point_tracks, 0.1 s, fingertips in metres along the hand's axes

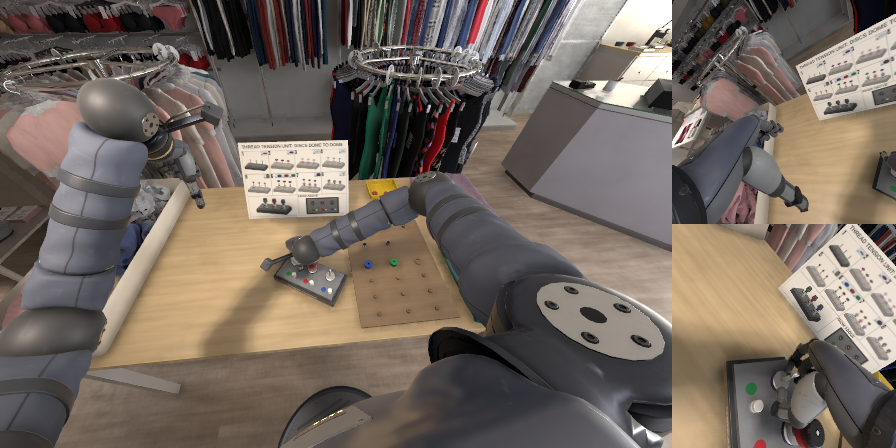R -132 126 757, -1 66 75, -43 -68 59, 13, tips 17 27 107, 18 67 108, 6 44 67, -10 42 59, -22 41 54. L -305 -81 492, 0 67 74, 47 65 -59, 96, tips 15 12 123, 21 -106 124, 4 -106 125, -13 -107 122, -28 -104 102. Base. Camera 686, 0 -67 -74
0: (291.2, 238.8, 0.666)
1: (297.6, 264.2, 0.747)
2: (294.4, 256.6, 0.766)
3 thumb: (0.017, 0.027, 0.107)
4 index: (0.018, 0.067, 0.108)
5 middle: (0.006, 0.044, 0.067)
6 ring: (-0.010, 0.042, 0.059)
7 little: (-0.022, 0.041, 0.054)
10: (165.3, 132.8, 0.403)
11: (198.9, 201.6, 0.457)
12: (193.4, 172.2, 0.526)
13 thumb: (0.015, 0.012, 0.123)
14 index: (0.021, -0.106, 0.124)
15 middle: (0.004, -0.106, 0.125)
16 ring: (-0.013, -0.107, 0.122)
17 little: (-0.028, -0.104, 0.102)
base: (0.000, 0.000, 0.000)

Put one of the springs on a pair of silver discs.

0: (291.2, 238.8, 0.667)
1: (298.0, 265.0, 0.745)
2: (294.1, 255.8, 0.769)
3 thumb: (0.016, 0.022, 0.106)
4 index: (0.017, 0.071, 0.108)
5 middle: (0.006, 0.044, 0.072)
6 ring: (-0.010, 0.042, 0.063)
7 little: (-0.022, 0.040, 0.055)
10: (165.5, 132.9, 0.403)
11: (199.1, 201.7, 0.457)
12: (193.5, 172.3, 0.526)
